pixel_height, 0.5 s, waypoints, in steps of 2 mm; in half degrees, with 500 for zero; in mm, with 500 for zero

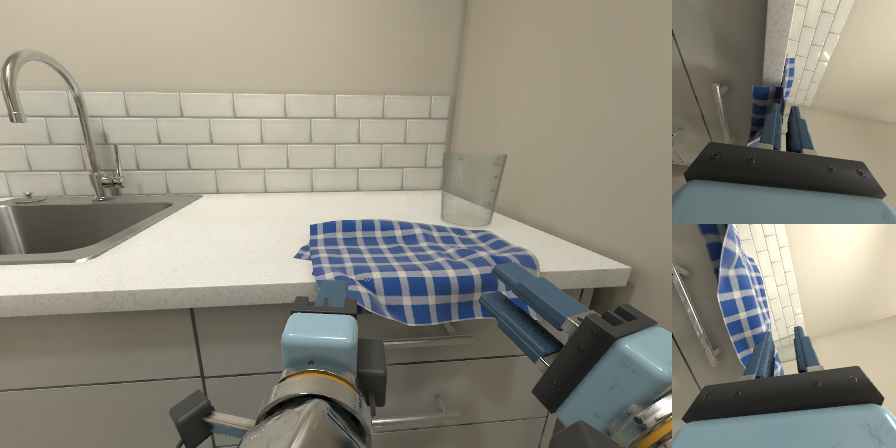R 173 150 264, -33 -24 91, 8 -97 -23, 30. L -2 168 274, 8 0 100, 0 -100 0, 13. Camera 1088, 0 29 96, 100 0 0

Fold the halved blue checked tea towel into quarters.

R503289469 L333301458500500500487
